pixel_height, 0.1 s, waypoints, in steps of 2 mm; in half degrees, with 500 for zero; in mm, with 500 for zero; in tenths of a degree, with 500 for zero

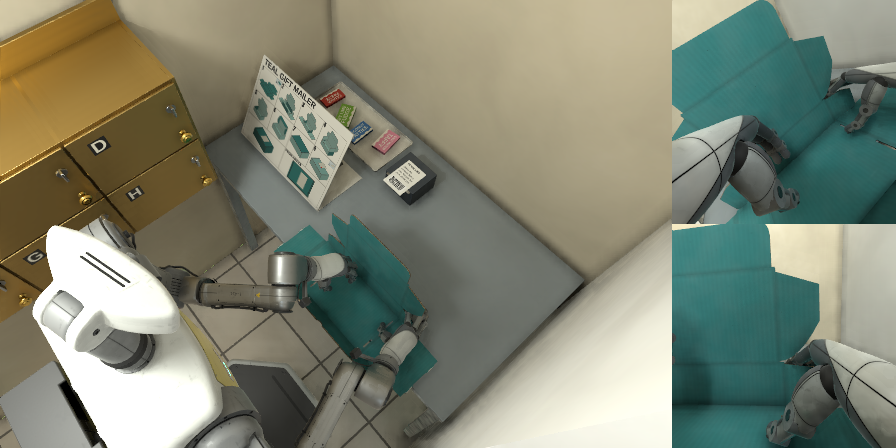R 137 1311 391, -7 68 73, 84 -36 41, 90, tips 12 11 135, 23 111 135, 6 124 134, -13 131 125. L -15 1258 474, 13 99 -1, -88 11 -46, 45, tips 14 -21 134, 24 -81 136, 7 -82 136, -11 -82 131. Base. Camera 2146, -2 89 46, 100 2 0

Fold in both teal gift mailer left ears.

R392319411499500497513t496472495i501504498m500499500r500501500 L325276462502495497525t497514500i500486500m500487500r500486500 B501500500
